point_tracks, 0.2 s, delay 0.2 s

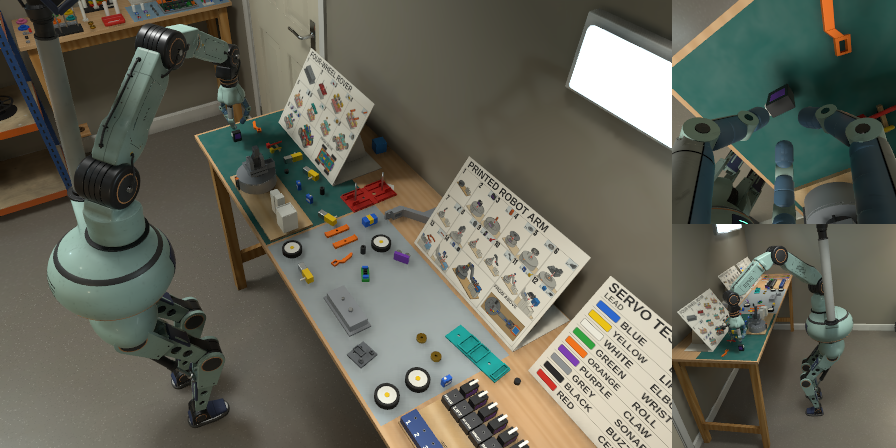R -353 -359 1910, 1 72 69, 84 37 -40, 31, tips 0 -24 147, 20 11 146, -20 12 147. Base. Camera 2008, -1 -71 -70
0: (229.7, 90.5, 1.827)
1: (229.0, 118.8, 1.920)
2: (240.1, 123.0, 1.900)
3: (0.000, -0.024, 0.147)
4: (0.020, 0.011, 0.146)
5: (-0.020, 0.012, 0.147)
base: (0.000, 0.000, 0.000)

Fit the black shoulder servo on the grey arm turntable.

0: (230.1, 92.4, 1.835)
1: (229.2, 120.4, 1.929)
2: (240.4, 124.6, 1.909)
3: (0.000, -0.023, 0.146)
4: (0.021, 0.011, 0.146)
